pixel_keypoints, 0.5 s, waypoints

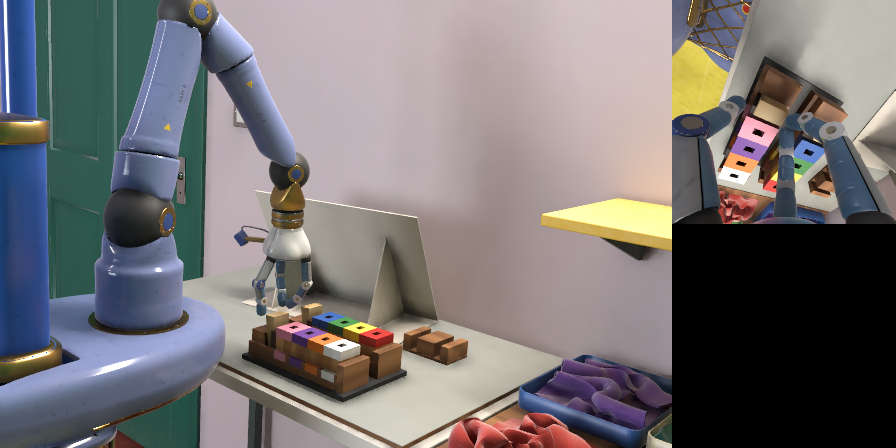R -97 147 1477, -5 97 24, 69 -14 71, 36, tips 0 -57 148, 10 5 146, -6 7 146. Base. Camera 574, 6 -98 -20

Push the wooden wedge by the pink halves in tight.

R441522500432619494451612492t500504499i501500500m496498501 B500500500
